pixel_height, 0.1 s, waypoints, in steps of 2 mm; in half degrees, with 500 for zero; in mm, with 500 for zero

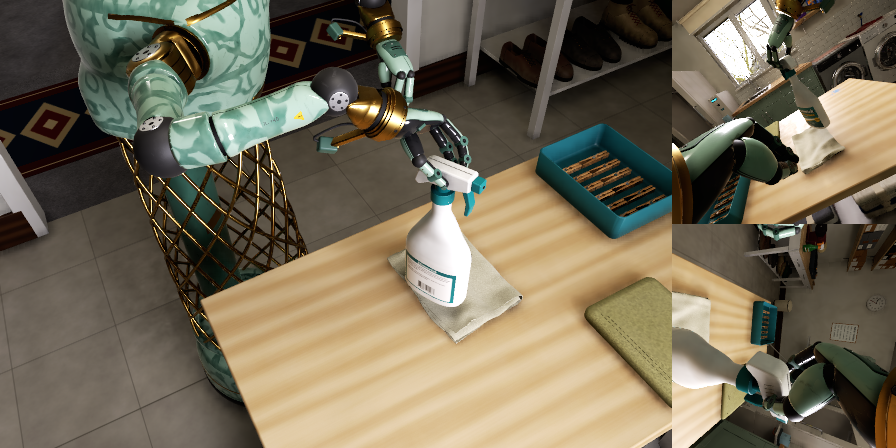R 120 541 585, 52 73 -44, 64 1 77, 18, tips 13 19 104, 19 49 105, 2 49 106. L 65 640 863, -6 94 -34, -58 24 78, 0, tips 12 -34 104, 20 -41 105, 6 -41 105. Camera 1626, -4 73 68, 100 6 0

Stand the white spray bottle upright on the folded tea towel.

R465156542500499500485t500533487i497479490m501489494 L393108493500500500501t500498499i500501499m500502500
